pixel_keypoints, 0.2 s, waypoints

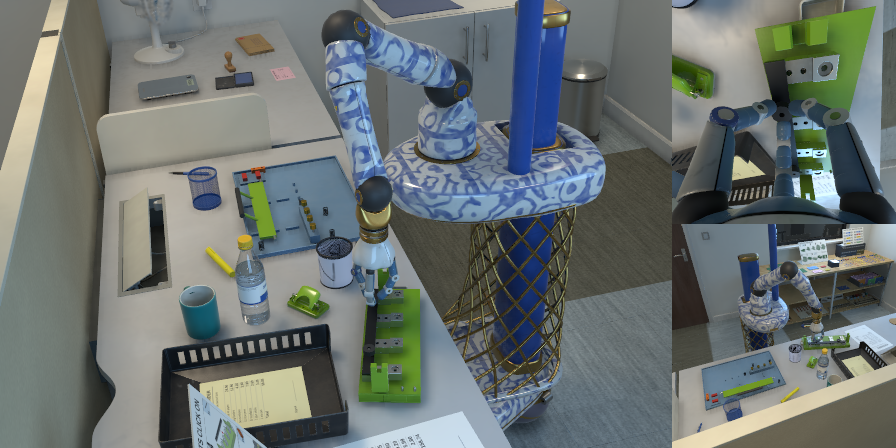R 82 154 1665, 2 86 51, 73 33 -60, 18, tips 0 -19 146, 14 7 146, -15 8 146. Base. Camera 1106, -6 -84 -54

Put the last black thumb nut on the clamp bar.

R538540496536603498535613500t500512494i491492495m511491493 B500500500
